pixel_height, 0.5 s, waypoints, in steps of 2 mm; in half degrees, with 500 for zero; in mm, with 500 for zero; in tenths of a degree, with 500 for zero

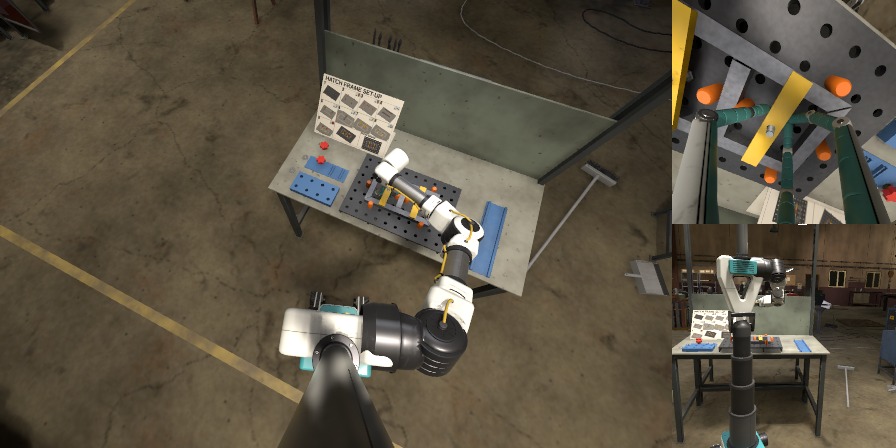R 230 1147 601, 3 100 6, -90 0 43, 23, tips 0 -30 198, 6 10 197, -5 10 196. Base. Camera 2041, 0 93 36, 100 0 0

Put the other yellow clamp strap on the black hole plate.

R384192446500500500539t500490500i525508501m475507503 B500500500
